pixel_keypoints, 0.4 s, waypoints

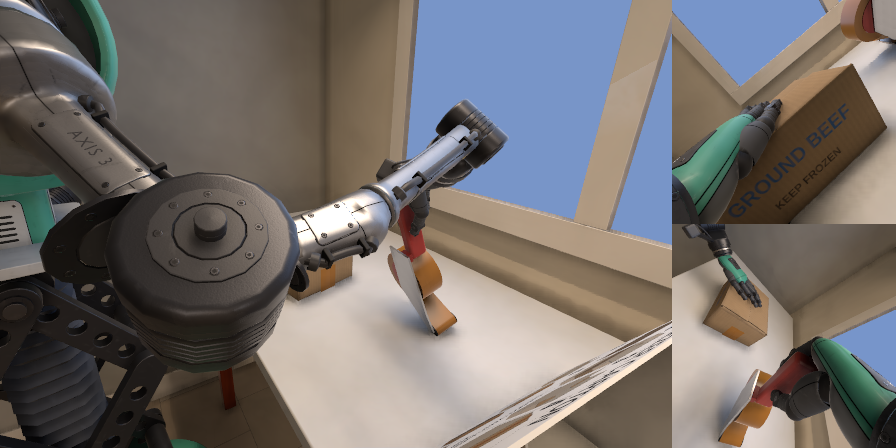R 128 0 588, 13 79 60, -40 -51 76, 18, tips 16 31 124, 21 63 125, 5 65 126, -12 59 121, -28 60 109. L -146 92 876, 43 77 47, -81 56 -18, 28, tips 51 -105 74, 27 -144 97, 5 -153 100, -18 -145 97, -40 -124 84. Base. Camera 435, 1 -94 -34

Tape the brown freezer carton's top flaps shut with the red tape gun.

R597367470590468501584456479t500516494i499493497m500492497r500500500l500500500 L419504505433567505452548506t500501502i500501501m500499501r500502503l501500500 B500500500
